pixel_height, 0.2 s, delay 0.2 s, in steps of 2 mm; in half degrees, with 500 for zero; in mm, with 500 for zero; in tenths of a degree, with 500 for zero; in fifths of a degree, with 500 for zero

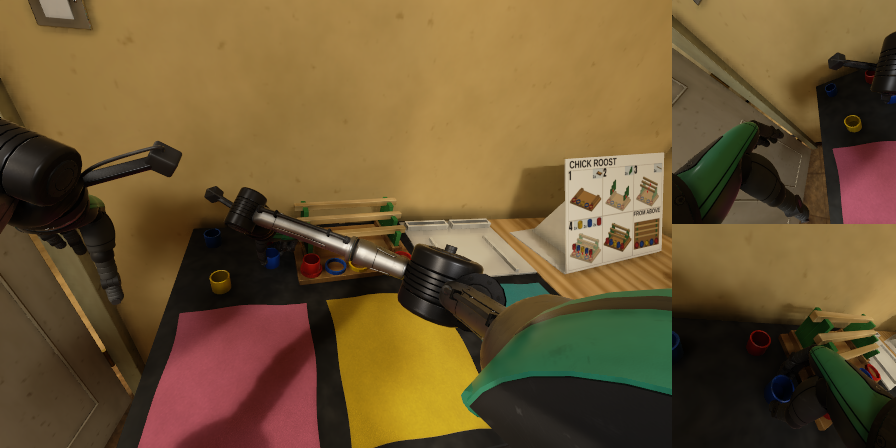R -114 470 540, -12 99 7, 51 0 86, 33, tips 15 22 124, 23 70 125, 7 71 125, -10 41 58, -21 41 52. L -281 295 294, 0 100 0, 61 0 -79, 96, tips 15 12 123, 21 -106 124, 4 -106 125, -13 -107 122, -28 -104 102. Base. Head -38 28. Camera 1301, 5 56 83, 100 -9 0

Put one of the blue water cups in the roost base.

R270248425500499500485t501511498i499495499m500494498r499501499l500500500 L108265503 B500500500
